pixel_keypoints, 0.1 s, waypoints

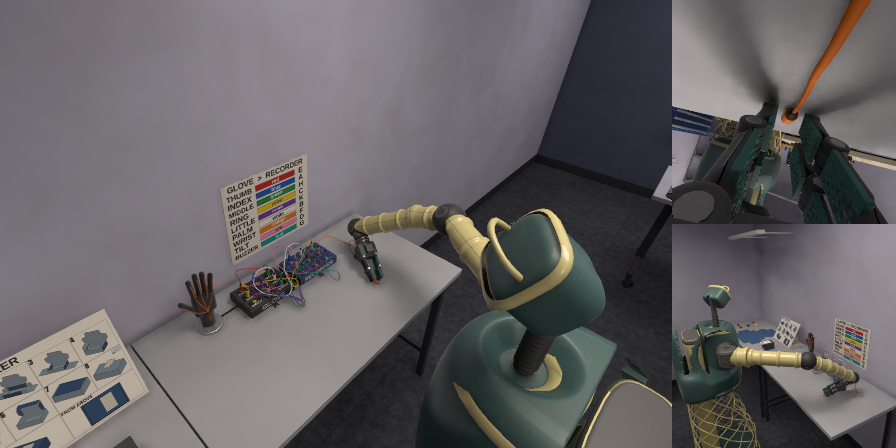R 167 219 1645, 31 87 -37, 93 -20 32, 24. Base. Camera 1152, 3 -82 -58

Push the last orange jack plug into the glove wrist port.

R529538500537577503541576498 B500500500
